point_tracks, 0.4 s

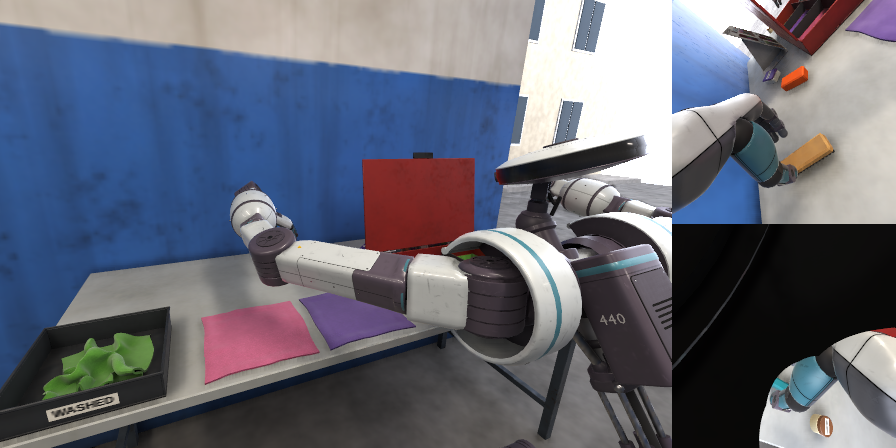R 858 74 1408, 17 92 35, -92 27 -28, 61, tips 21 17 153, 30 99 155, 6 99 155. L -228 89 1298, -12 87 48, -91 9 -40, 56, tips 21 -20 153, 30 -96 155, 6 -97 155. Base. Camera 1361, 2 -96 -28
0: (530.5, 214.5, 1.366)
1: (535.9, 237.1, 1.420)
2: (522.1, 242.4, 1.397)
3: (0.021, 0.017, 0.153)
4: (0.030, 0.099, 0.155)
5: (0.006, 0.099, 0.155)
10: (280.2, 219.1, 1.241)
11: (269.7, 245.9, 1.284)
12: (288.0, 243.8, 1.313)
13: (0.021, -0.020, 0.153)
14: (0.030, -0.096, 0.155)
15: (0.006, -0.097, 0.155)
base: (0.000, 0.000, 0.000)

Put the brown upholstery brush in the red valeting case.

0: (530.5, 214.5, 1.365)
1: (535.9, 237.1, 1.419)
2: (522.2, 242.4, 1.396)
10: (279.9, 226.9, 1.248)
11: (269.4, 253.4, 1.291)
12: (288.4, 250.9, 1.321)
13: (0.021, -0.019, 0.153)
14: (0.030, -0.098, 0.155)
15: (0.006, -0.098, 0.155)
